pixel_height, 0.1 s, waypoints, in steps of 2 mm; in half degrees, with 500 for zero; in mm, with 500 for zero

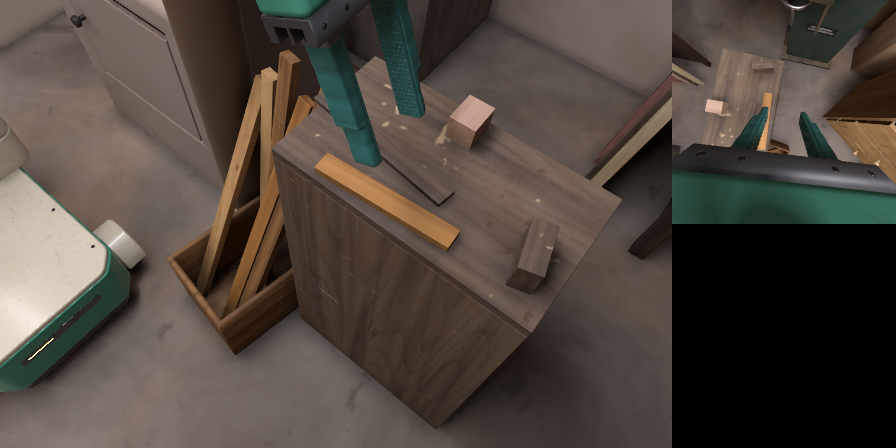R 45 364 306, 30 93 -24, -60 -1 -80, 58. Camera 1248, 0 87 50, 100 0 0

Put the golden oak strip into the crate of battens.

R374128430492497488500
